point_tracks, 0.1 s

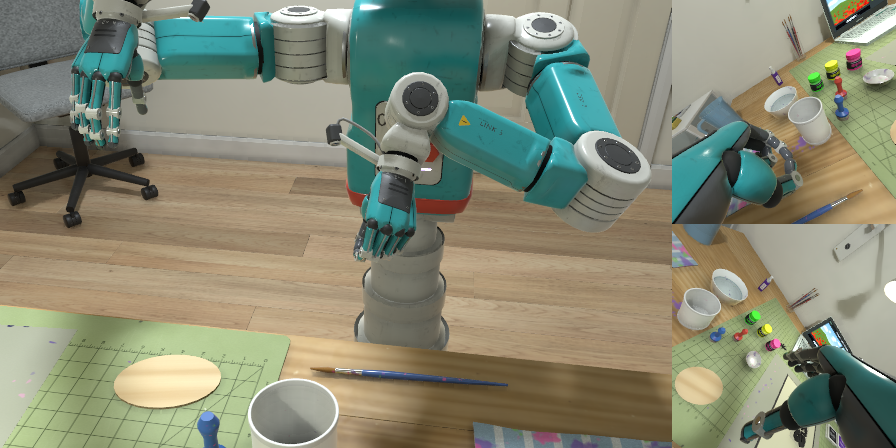R -198 -96 656, 0 85 52, -16 52 -84, 63, tips 10 -8 81, 14 69 82, 3 70 83, -8 70 80, -19 69 68. L 22 34 701, -38 81 45, -4 -50 87, 0, tips 11 -24 72, 13 -33 73, 4 -28 47, -6 -27 42, -14 -26 38. Camera 1307, 0 -85 -52
0: (102.2, -9.3, 0.593)
1: (142.2, 104.8, 0.691)
2: (105.6, 139.8, 0.620)
3: (0.010, -0.008, 0.081)
4: (0.014, 0.069, 0.082)
5: (0.003, 0.070, 0.083)
6: (-0.008, 0.070, 0.080)
7: (-0.019, 0.069, 0.068)
10: (407.0, 154.7, 0.647)
11: (356.1, 251.4, 0.709)
12: (357.5, 262.1, 0.692)
13: (0.011, -0.024, 0.072)
14: (0.013, -0.033, 0.073)
15: (0.004, -0.028, 0.047)
16: (-0.006, -0.027, 0.042)
17: (-0.014, -0.026, 0.038)

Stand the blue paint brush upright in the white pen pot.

0: (102.4, -9.6, 0.593)
1: (142.2, 104.6, 0.691)
2: (105.7, 139.4, 0.621)
10: (406.3, 156.1, 0.649)
11: (357.2, 252.8, 0.712)
12: (358.5, 263.5, 0.694)
13: (0.012, -0.029, 0.072)
14: (0.013, -0.031, 0.072)
15: (0.004, -0.029, 0.049)
16: (-0.006, -0.027, 0.043)
17: (-0.014, -0.026, 0.040)
